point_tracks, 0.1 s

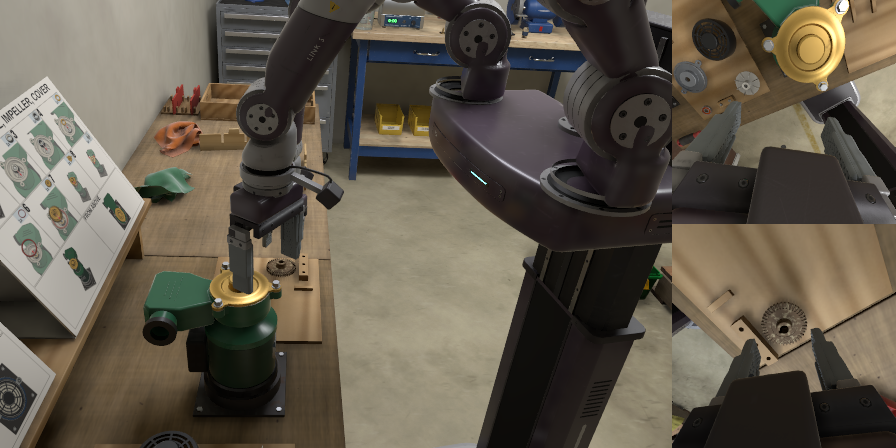R -119 43 1233, -6 86 50, -93 -23 28, 60. L -95 57 783, -6 86 50, 54 -40 74, 94. Base. Camera 732, 6 -86 -50
0: (281.6, 193.9, 1.173)
1: (297.4, 247.2, 1.222)
2: (264.2, 238.4, 1.244)
10: (266.8, 186.3, 0.723)
11: (291.3, 246.2, 0.825)
12: (239.6, 283.2, 0.740)
base: (0.000, 0.000, 0.000)

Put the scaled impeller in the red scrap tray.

0: (281.3, 200.4, 1.180)
1: (293.0, 252.0, 1.231)
2: (268.1, 245.4, 1.248)
10: (266.7, 186.4, 0.723)
11: (291.4, 246.3, 0.825)
12: (239.5, 283.3, 0.740)
